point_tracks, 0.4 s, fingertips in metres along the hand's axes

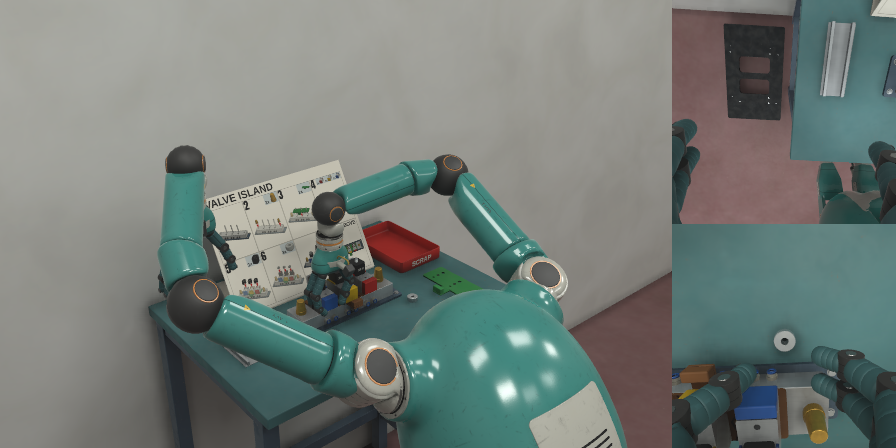R -10 179 1725, 2 90 43, -79 28 -54, 41, tips 0 -30 145, 12 29 147, -12 29 146. L -270 101 1514, 3 90 44, 79 -29 54, 126, tips 0 75 145, 12 -74 147, -12 -74 147. Base. Camera 1007, -3 -90 -44
0: (329.0, 255.3, 1.673)
1: (341.1, 297.8, 1.741)
2: (319.4, 307.0, 1.708)
3 thumb: (0.000, -0.030, 0.145)
4 index: (0.012, 0.029, 0.147)
5 middle: (-0.012, 0.029, 0.146)
10: (191.6, 219.5, 1.461)
11: (230.2, 262.6, 1.553)
12: (164.5, 286.5, 1.474)
13 thumb: (0.000, 0.075, 0.145)
14 index: (0.012, -0.074, 0.147)
15 middle: (-0.012, -0.074, 0.147)
base: (0.000, 0.000, 0.000)

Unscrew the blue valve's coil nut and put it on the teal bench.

0: (325.2, 232.4, 1.666)
1: (340.1, 277.9, 1.726)
2: (313.6, 282.4, 1.711)
5 middle: (-0.012, 0.028, 0.146)
10: (191.6, 219.6, 1.461)
11: (230.2, 262.7, 1.553)
12: (164.6, 286.5, 1.474)
